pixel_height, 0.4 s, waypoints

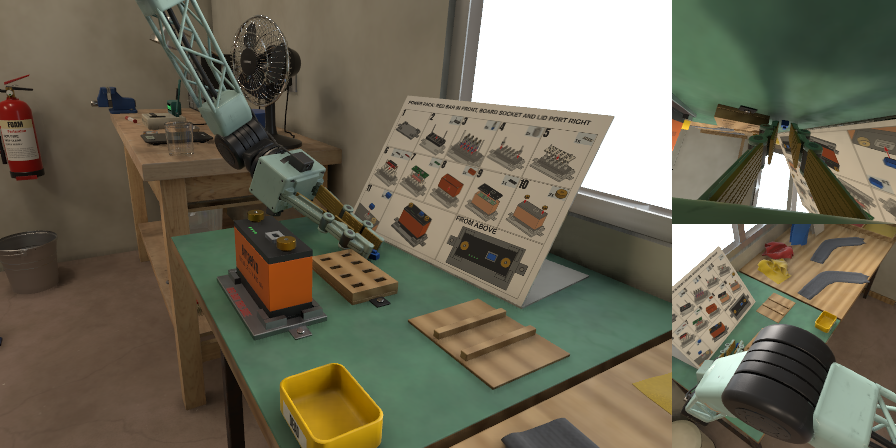R 59 299 735, 73 42 -54, 59 0 81, 22. Camera 325, 1 34 94, 100 -2 0

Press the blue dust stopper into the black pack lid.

R364241026500500500500
